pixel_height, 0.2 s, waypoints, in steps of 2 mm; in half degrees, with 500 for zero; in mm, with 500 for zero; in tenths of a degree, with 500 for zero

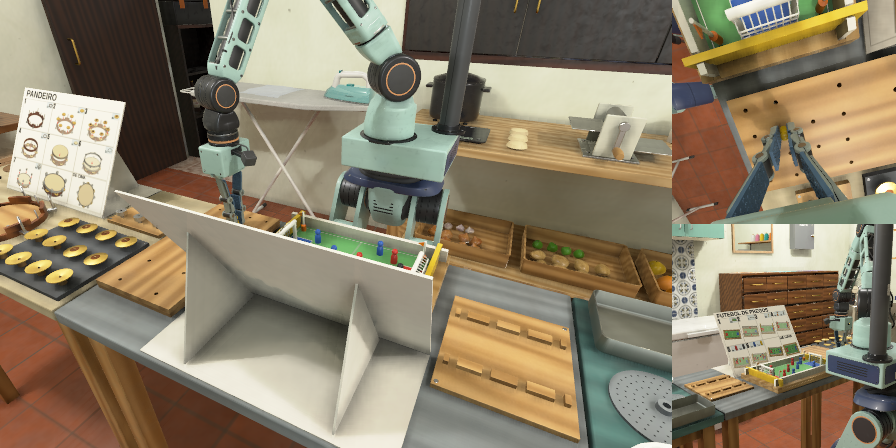R -233 429 761, 0 100 0, -43 0 -90, 13. Base. Camera 1296, 1 50 86, 100 -1 0

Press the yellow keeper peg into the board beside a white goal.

R234215435500500500487 B500500500
